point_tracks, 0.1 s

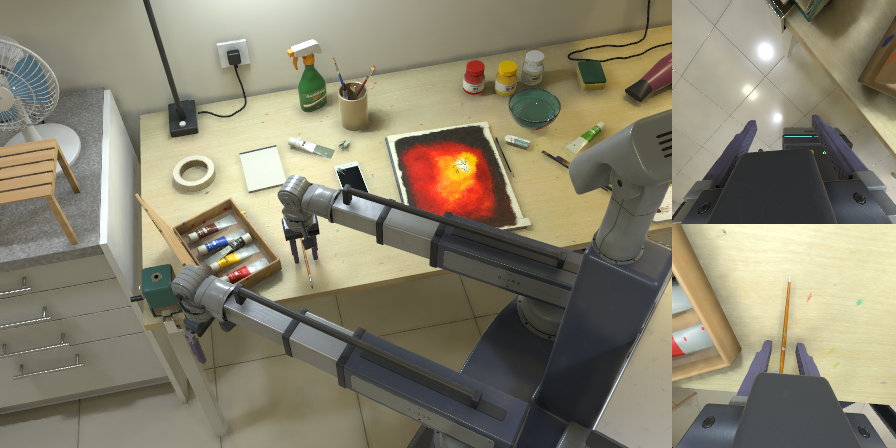R -74 79 1814, 7 62 78, 98 -20 7, 34. L -279 269 1679, 6 62 78, 49 -70 52, 80. Camera 2222, -7 -62 -78
0: (299.6, 224.9, 1.720)
1: (293.8, 257.6, 1.812)
2: (315.5, 253.2, 1.816)
10: (201.6, 313.5, 1.585)
11: (224.7, 324.5, 1.705)
12: (199.4, 359.0, 1.653)

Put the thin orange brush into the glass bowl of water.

0: (299.6, 226.0, 1.722)
1: (293.8, 258.6, 1.813)
2: (315.5, 254.2, 1.817)
10: (201.7, 314.2, 1.588)
11: (224.8, 325.1, 1.707)
12: (199.5, 359.6, 1.655)
